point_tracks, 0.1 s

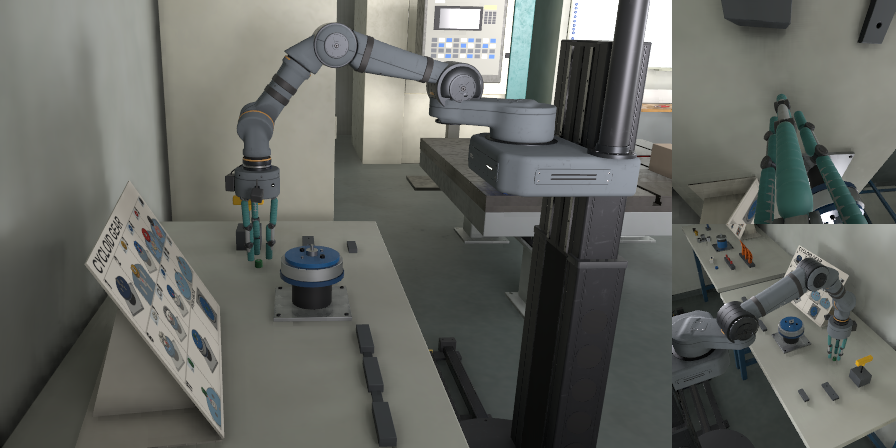R -178 65 1444, -2 96 29, 66 -21 72, 33. Base. Camera 532, 2 -95 -30
0: (256.9, 201.2, 1.408)
1: (249.3, 254.1, 1.425)
2: (266.3, 248.6, 1.463)
base: (0.000, 0.000, 0.000)

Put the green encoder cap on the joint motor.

0: (256.7, 205.6, 1.410)
1: (249.1, 258.4, 1.427)
2: (266.1, 252.7, 1.465)
